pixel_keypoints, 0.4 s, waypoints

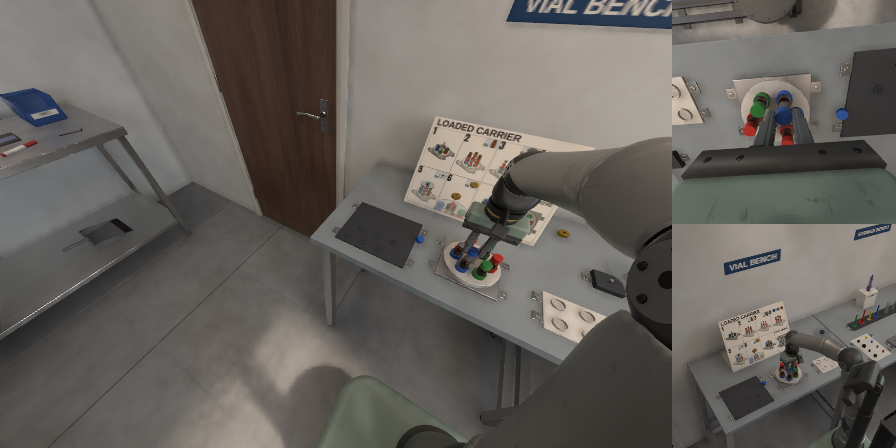R 348 63 561, 0 69 73, -86 -37 36, 23. Base. Camera 558, 0 -69 -72

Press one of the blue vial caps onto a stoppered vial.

R659492519641545519628537513 B500500500
